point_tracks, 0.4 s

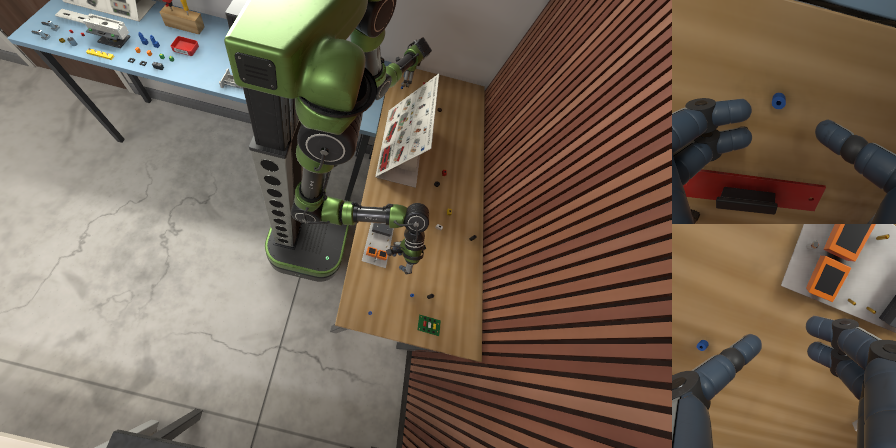R 235 133 1031, -11 39 91, -20 -91 36, 35, tips 0 -27 145, 12 25 146, -12 26 146. L 367 -763 1498, -11 39 91, 10 -91 40, 45, tips 0 32 131, 12 -31 132, -12 -31 132. Base. Camera 1069, 11 -39 -91
0: (410.6, 249.2, 0.921)
1: (401.0, 266.4, 1.021)
2: (396.7, 252.0, 1.041)
3: (0.000, -0.027, 0.145)
4: (0.012, 0.025, 0.146)
5: (-0.012, 0.026, 0.146)
10: (411.6, 59.5, 1.388)
11: (403.6, 76.0, 1.511)
12: (403.5, 84.6, 1.484)
13: (0.000, 0.032, 0.131)
14: (0.012, -0.031, 0.132)
15: (-0.012, -0.031, 0.132)
base: (0.000, 0.000, 0.000)

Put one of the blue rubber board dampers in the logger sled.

0: (410.5, 249.1, 0.922)
1: (401.2, 266.5, 1.021)
2: (396.9, 252.1, 1.041)
4: (0.012, 0.026, 0.146)
5: (-0.012, 0.026, 0.147)
10: (411.6, 59.6, 1.388)
11: (403.6, 77.3, 1.507)
12: (403.5, 83.4, 1.488)
13: (0.000, 0.021, 0.130)
14: (0.012, -0.020, 0.130)
15: (-0.012, -0.021, 0.131)
